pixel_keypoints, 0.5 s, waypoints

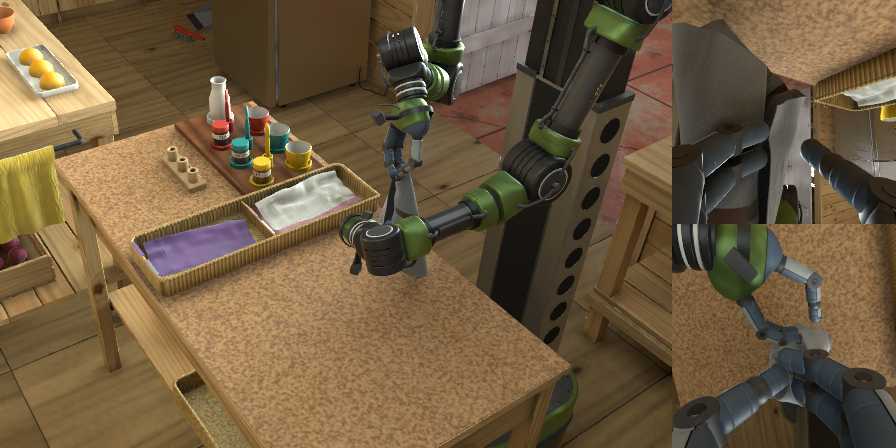R 125 -104 1565, -16 88 44, -51 -46 73, 0, tips 0 -3 142, 12 4 145, -12 3 144. L 86 6 1645, 29 -8 95, -92 -31 26, 24, tips 0 21 146, 12 -20 147, -12 -20 147. Base. Camera 1183, 3 -79 -61

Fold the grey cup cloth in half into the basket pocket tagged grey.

R574335500t500513493i500489494m500491494 L523507510529495509546503510t500499500i500501500m500500500 B500500500
